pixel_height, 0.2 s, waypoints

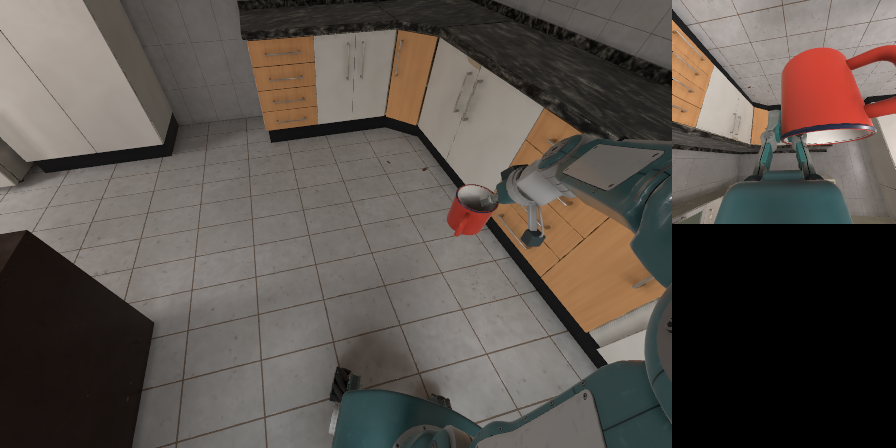R 328 420 414, -6 87 50, -99 1 -13, 5. Base. Camera 679, 0 77 64, 100 0 0

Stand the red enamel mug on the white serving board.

R489201259500500500495 B525468481
